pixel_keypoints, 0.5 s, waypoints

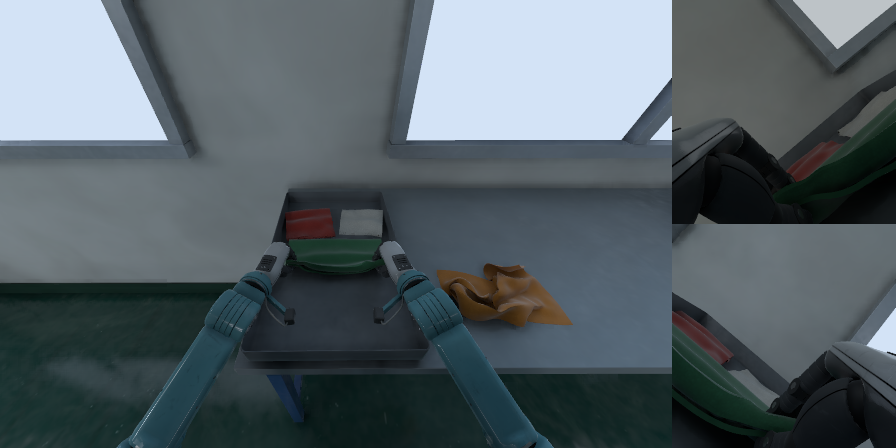R 111 94 594, -17 20 97, -11 -98 18, 5, tips 16 27 126, 22 47 125, 4 47 126. L -118 95 592, 17 20 97, -11 98 -18, 4, tips 16 -29 126, 21 -48 125, 3 -48 126. Base. Head 0 40. Camera 500, 0 -77 -64

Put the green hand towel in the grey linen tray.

R561565486541570490541560488t500520495i497490496m500495497 L435567487454570492455560489t500477493i499511495m501507497 B500500500
